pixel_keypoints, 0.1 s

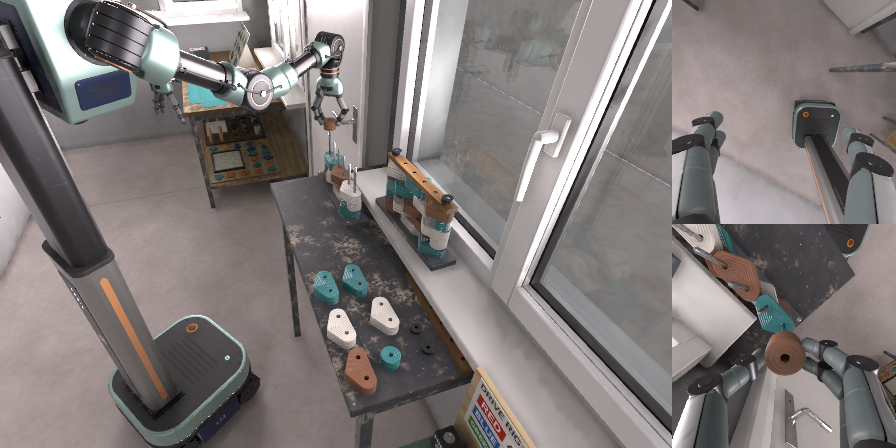R -19 -343 1313, 0 78 63, -92 -24 30, 36, tips 0 -26 145, 12 27 147, -12 26 146. L -620 -408 1483, 0 78 62, 78 39 -49, 126, tips 0 75 145, 12 -74 147, -12 -74 147. Base. Camera 782, 0 -78 -62

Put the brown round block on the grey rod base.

R493294500499348501488345498t500516495i500486496m500488497 L326289500346344500324329500 B500500500
